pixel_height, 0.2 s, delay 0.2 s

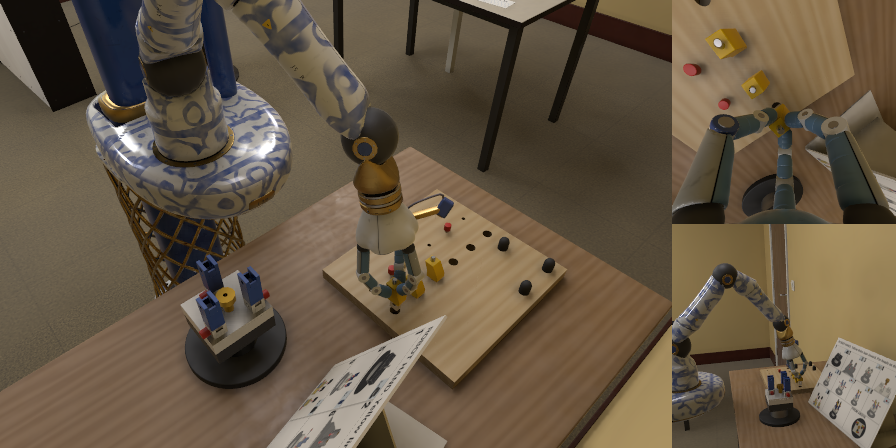R 83 622 483, 19 96 -21, -31 -15 -94, 14, tips 0 -18 146, 8 5 143, -14 10 146. Base. Camera 704, -1 71 71, 100 2 0

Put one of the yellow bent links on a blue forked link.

R396284085500500500486t500509496i497498498m508490495 B500500500
